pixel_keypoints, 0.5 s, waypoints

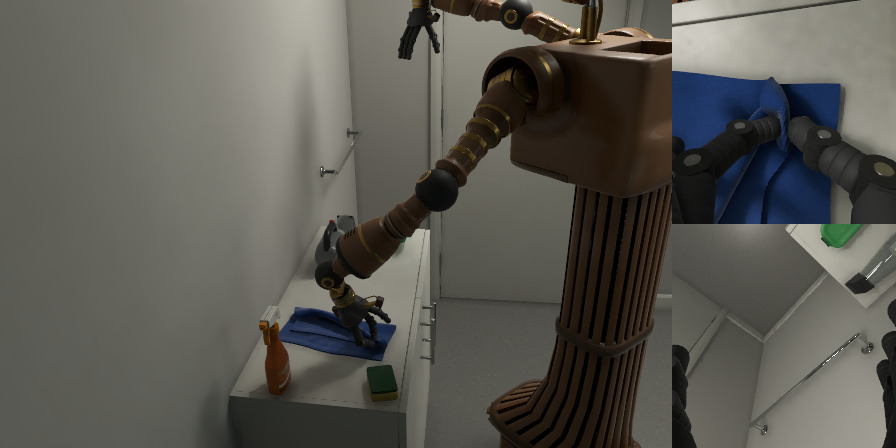R 298 -604 1959, 7 91 41, -84 28 -47, 126, tips 0 -75 145, 23 74 147, 0 74 147, -23 74 147. L 97 312 1496, 48 79 38, -33 57 -76, 2, tips 0 11 143, 23 -78 145, 0 -8 144, -23 -78 145. Camera 946, -7 -91 -41

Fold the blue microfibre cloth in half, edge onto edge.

R583188500 L515624499534679497537667501t500505501i500484491m500496501r500484491
